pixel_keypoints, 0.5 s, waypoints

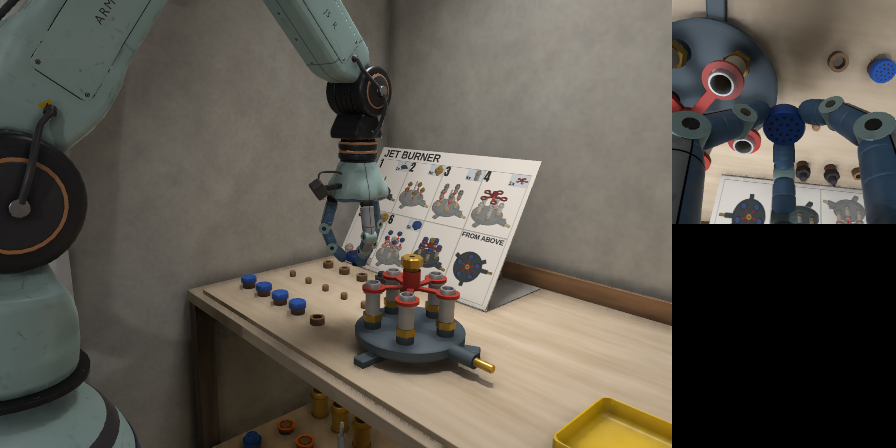R 32 48 818, -1 97 23, -33 -22 92, 26, tips 0 -21 146, 18 11 146, -19 11 146. Camera 379, 0 -97 -23

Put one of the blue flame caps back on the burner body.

R584394420586519430574512414t500510496i487492493m511493494
